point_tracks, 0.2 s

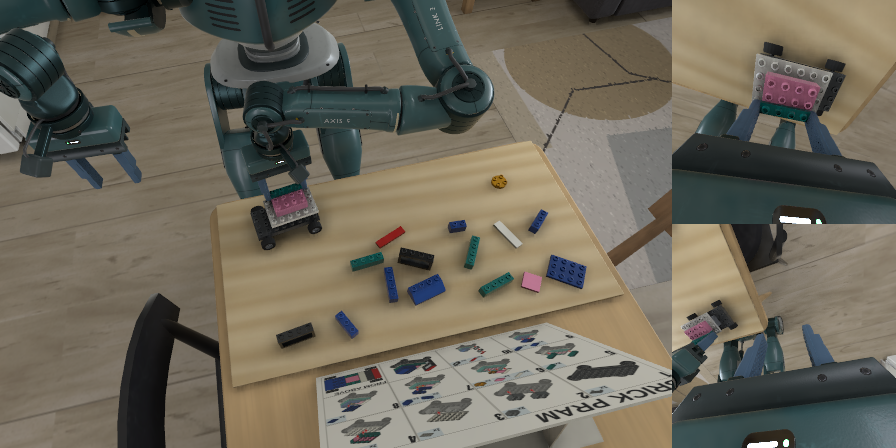R -345 -74 653, 4 51 86, -99 16 -4, 50. L -100 -71 814, 4 51 86, -93 32 -15, 62. Base. Camera 752, -4 -50 -86
0: (68.9, 120.7, 0.550)
1: (137.0, 172.3, 0.655)
2: (91.6, 179.1, 0.652)
10: (273.6, 145.6, 0.711)
11: (263.6, 193.3, 0.808)
12: (303.8, 180.1, 0.820)
base: (0.000, 0.000, 0.000)

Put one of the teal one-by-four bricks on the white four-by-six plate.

0: (68.8, 120.9, 0.549)
1: (137.0, 172.4, 0.654)
2: (91.6, 179.3, 0.651)
10: (273.8, 146.8, 0.713)
11: (267.0, 193.1, 0.811)
12: (301.7, 181.6, 0.821)
